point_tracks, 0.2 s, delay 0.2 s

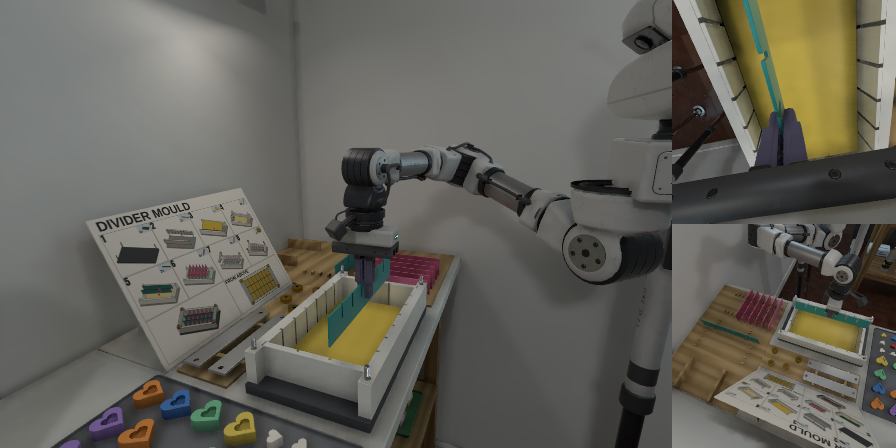R 54 121 674, 2 97 23, -91 -8 41, 2. Base. Camera 397, -3 -97 -24
0: (364.2, 225.6, 0.647)
1: (370.0, 290.0, 0.670)
2: (358.5, 288.1, 0.679)
base: (0.000, 0.000, 0.000)

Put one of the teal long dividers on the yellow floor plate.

0: (364.3, 231.1, 0.649)
1: (369.5, 294.9, 0.672)
2: (359.2, 293.1, 0.681)
